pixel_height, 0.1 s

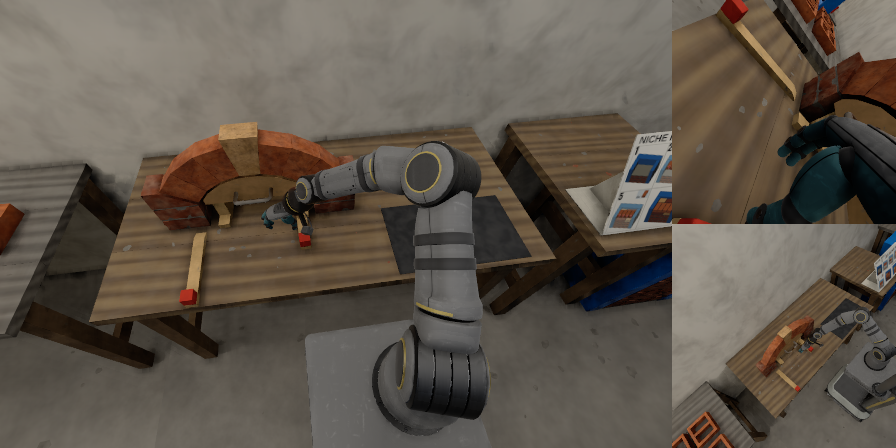R -151 688 474, 3 99 15, -99 1 12, 54, tips 13 6 105, 18 73 106, 4 72 106. Base. Head -8 55. Camera 772, 0 82 57, 100 0 0

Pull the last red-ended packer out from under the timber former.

R297215084519472502501t500500500i499501500m500500500 B500500500
